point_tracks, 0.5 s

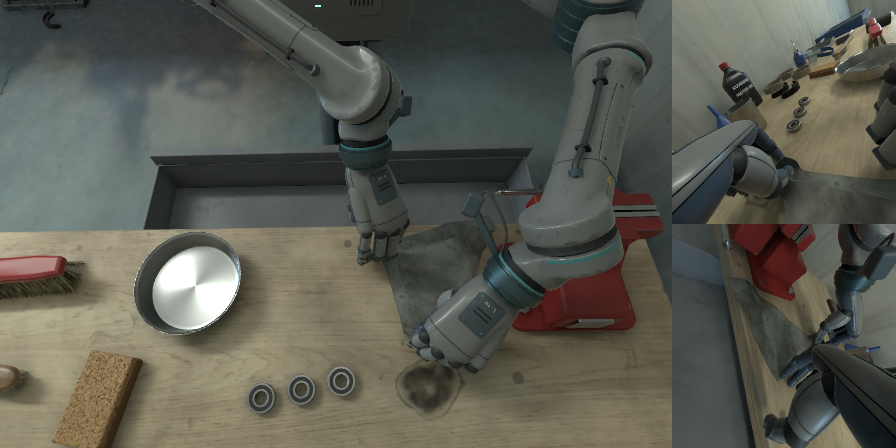R 49 13 567, -25 46 85, 55 79 -27, 49, tips 15 16 122, 22 81 123, 4 79 123, -12 80 120, -28 82 106. L 111 146 493, -21 42 88, 64 -62 45, 0, tips 17 -48 120, 16 -61 122, 7 -34 71, -8 -29 64, -17 -31 56. Camera 1438, -4 -43 -90
0: (398.1, 189.5, 0.464)
1: (354.4, 213.8, 0.576)
2: (380.2, 250.2, 0.557)
3: (0.015, 0.016, 0.122)
4: (0.022, 0.081, 0.123)
5: (0.004, 0.079, 0.123)
6: (-0.012, 0.080, 0.120)
7: (-0.028, 0.082, 0.106)
10: (466.1, 314.9, 0.387)
11: (422.7, 327.5, 0.498)
12: (414.6, 338.9, 0.488)
13: (0.017, -0.048, 0.120)
14: (0.016, -0.061, 0.122)
15: (0.007, -0.034, 0.071)
16: (-0.008, -0.029, 0.064)
17: (-0.017, -0.031, 0.056)

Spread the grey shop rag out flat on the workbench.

0: (369.9, 183.5, 0.475)
1: (331.9, 207.8, 0.586)
2: (356.2, 243.3, 0.568)
4: (0.021, 0.080, 0.124)
7: (-0.027, 0.082, 0.106)
10: (475.0, 264.1, 0.383)
11: (432.2, 289.4, 0.493)
12: (424.8, 300.9, 0.484)
13: (0.019, -0.067, 0.109)
14: (0.020, -0.043, 0.116)
15: (0.007, -0.033, 0.070)
16: (-0.009, -0.029, 0.063)
17: (-0.017, -0.031, 0.057)
